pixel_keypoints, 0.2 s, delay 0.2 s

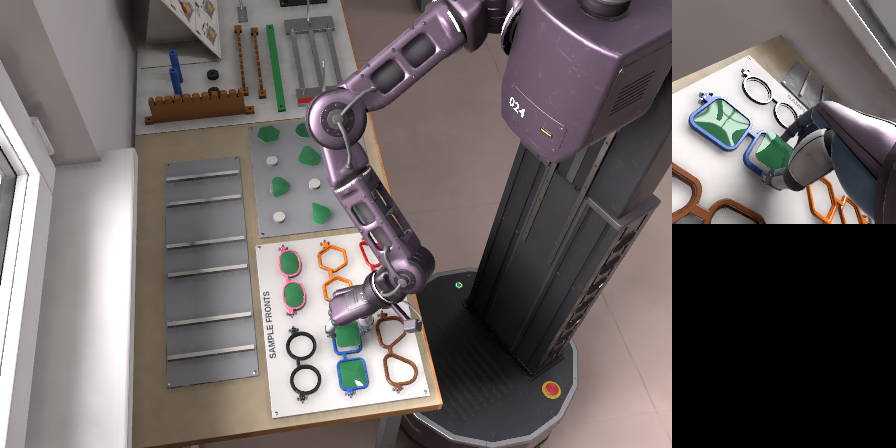R 20 191 1202, -3 57 82, -99 9 -10, 25, tips 13 13 105, 13 64 106, 5 37 59, -8 34 53, -18 34 47. Base. Camera 1119, 1 -58 -82

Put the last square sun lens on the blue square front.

R514615499520662499503665500t500503499i500497500m500500501r500500501l500500500 B500500500
